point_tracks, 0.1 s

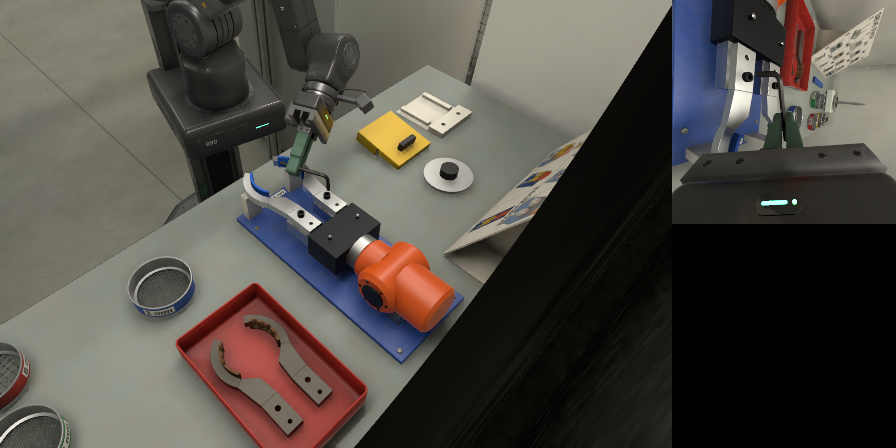R -74 -99 856, -32 94 -13, -19 -20 -96, 5. Base. Camera 723, 2 -65 -76
0: (315.6, 105.7, 0.872)
1: (295.2, 169.3, 0.868)
2: (291.3, 164.8, 0.844)
base: (0.000, 0.000, 0.000)

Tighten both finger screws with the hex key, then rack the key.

0: (314.8, 109.4, 0.879)
1: (294.5, 172.3, 0.874)
2: (290.9, 168.0, 0.850)
